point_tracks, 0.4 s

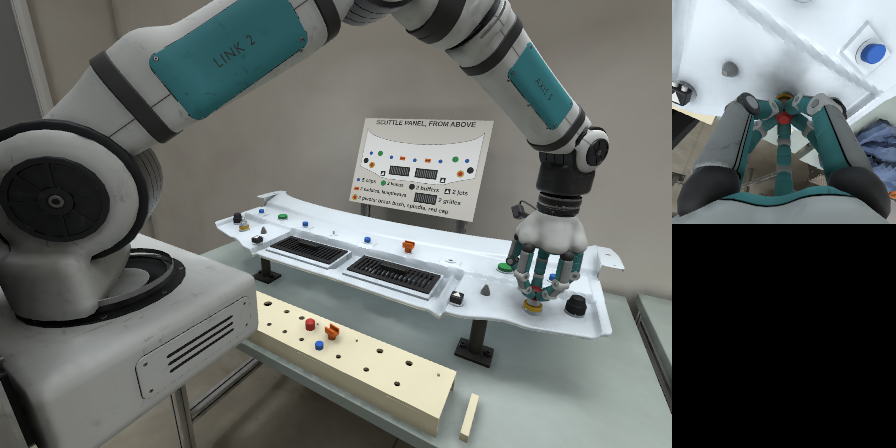R 366 119 589, -1 94 34, 63 27 -73, 15, tips 0 -15 145, 15 -5 145, 9 13 145, -9 13 146, -14 -4 146. Base. Camera 485, 1 -95 -33
0: (551.1, 226.9, 0.547)
1: (525.2, 284.4, 0.601)
2: (545.8, 292.4, 0.576)
3: (0.000, -0.015, 0.145)
4: (0.015, -0.005, 0.145)
5: (0.009, 0.013, 0.145)
6: (-0.009, 0.013, 0.146)
7: (-0.014, -0.004, 0.146)
base: (0.000, 0.000, 0.000)

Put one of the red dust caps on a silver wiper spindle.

0: (551.0, 227.2, 0.547)
1: (524.4, 284.3, 0.602)
2: (546.5, 292.9, 0.575)
3: (0.000, -0.016, 0.145)
4: (0.016, -0.005, 0.145)
5: (0.010, 0.014, 0.145)
6: (-0.009, 0.014, 0.146)
7: (-0.016, -0.005, 0.146)
